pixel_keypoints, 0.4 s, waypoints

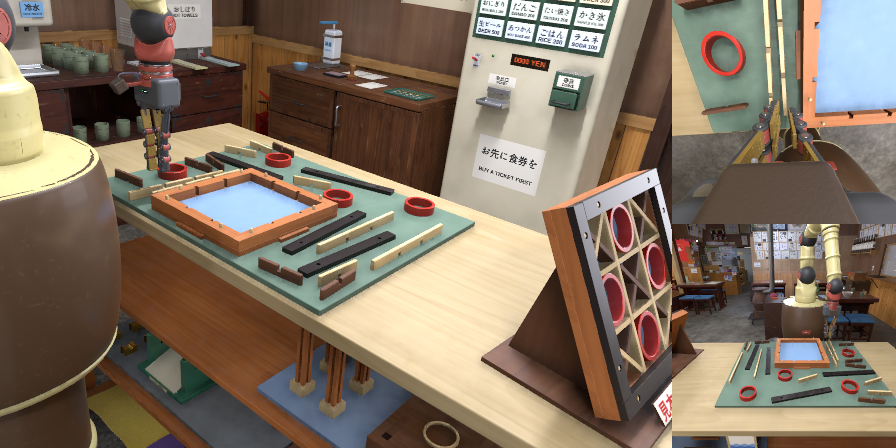R -371 -132 1190, -7 91 40, 75 32 -58, 14. Base. Camera 507, 8 -90 -42

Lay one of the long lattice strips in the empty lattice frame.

R318340523316417525326425522
